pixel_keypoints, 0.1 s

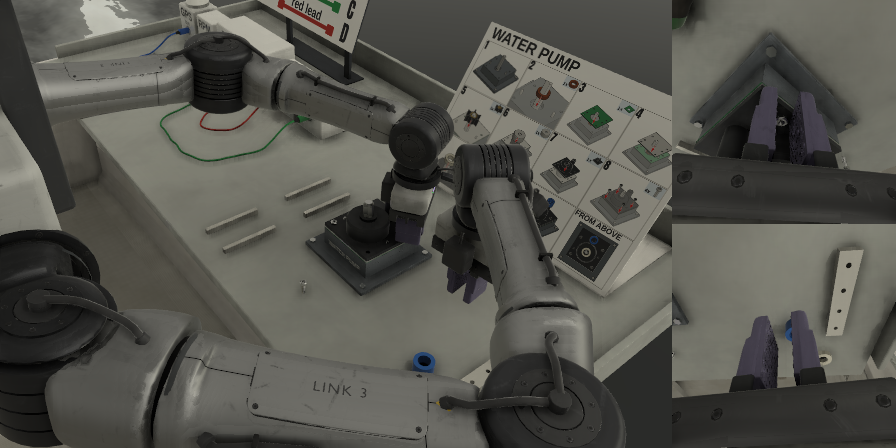R 173 79 817, -2 77 63, 70 46 -55, 15. L 116 11 972, -2 77 64, -31 60 -73, 15. Base. Camera 687, 1 -77 -64

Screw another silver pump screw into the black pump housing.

L579414500570515506573503494 B500500500
